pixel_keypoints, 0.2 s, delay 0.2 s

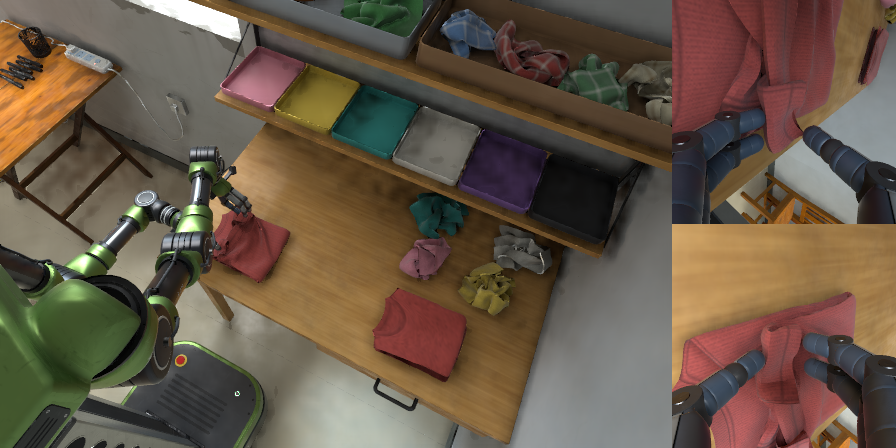R -308 -43 1408, 53 65 55, 71 2 -70, 31, tips 0 -24 145, 12 23 146, -12 23 146. L -379 73 1341, 71 63 33, 53 -17 -83, 30, tips 0 24 145, 12 -23 146, -12 -24 146. Base. Camera 2017, 1 -50 -86

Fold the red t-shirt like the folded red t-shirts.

R374430482393469486401470493t500500500i500500500m500501500 L336484489369520494365523494i500500500m500500500 B500500500
